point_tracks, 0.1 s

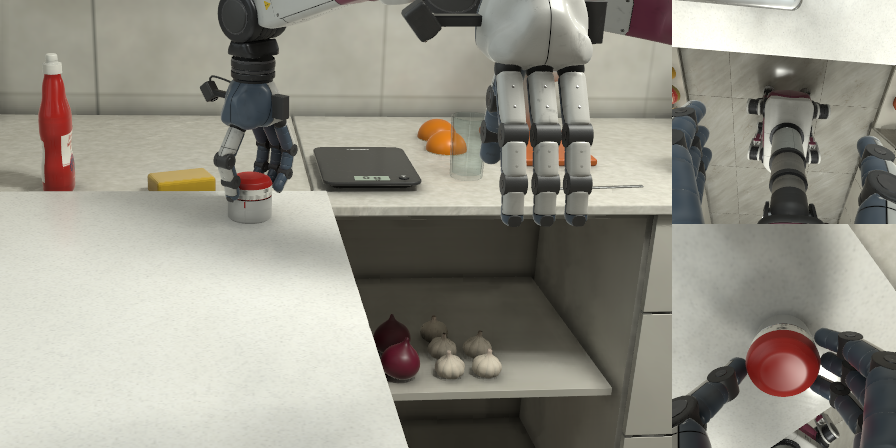R -117 -58 1434, -4 94 34, 58 -26 77, 63, tips 0 -41 144, 23 35 146, 0 40 146, -23 29 145. L 138 -40 789, -3 94 34, -11 -34 93, 126, tips 0 76 145, 23 -74 147, 0 -74 147, -23 -74 147. Camera 493, 3 -94 -34
0: (251.9, 97.1, 1.393)
1: (231.7, 188.6, 1.401)
2: (269.9, 175.0, 1.466)
3: (0.000, -0.041, 0.144)
4: (0.023, 0.035, 0.146)
5: (0.000, 0.040, 0.146)
6: (-0.023, 0.029, 0.145)
10: (531.0, 13.3, 0.747)
11: (491.6, 145.1, 0.857)
12: (543.9, 202.2, 0.720)
13: (0.000, 0.076, 0.145)
14: (0.023, -0.074, 0.147)
15: (0.000, -0.074, 0.147)
16: (-0.023, -0.074, 0.147)

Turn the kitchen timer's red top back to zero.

0: (251.7, 79.6, 1.383)
1: (220.5, 174.1, 1.380)
2: (279.6, 156.6, 1.468)
3: (0.000, -0.060, 0.144)
4: (0.023, 0.057, 0.146)
5: (0.000, 0.059, 0.146)
6: (-0.023, 0.056, 0.146)
10: (531.3, 13.4, 0.747)
11: (491.9, 145.3, 0.856)
12: (544.2, 202.4, 0.720)
